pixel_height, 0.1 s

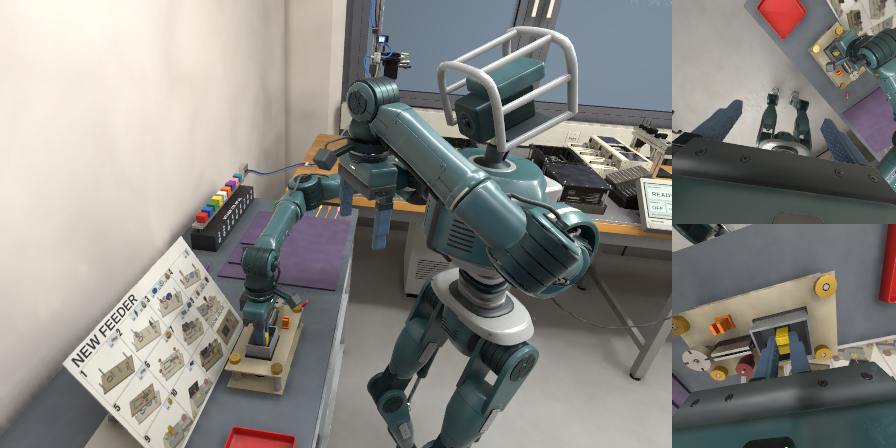R -135 721 750, 0 100 0, -15 0 -99, 15. L 61 348 633, 0 100 0, -42 0 91, 110. Base. Camera 824, 3 48 88, 100 -5 0

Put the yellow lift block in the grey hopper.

R261336098500500500485 L360224476 B500500500
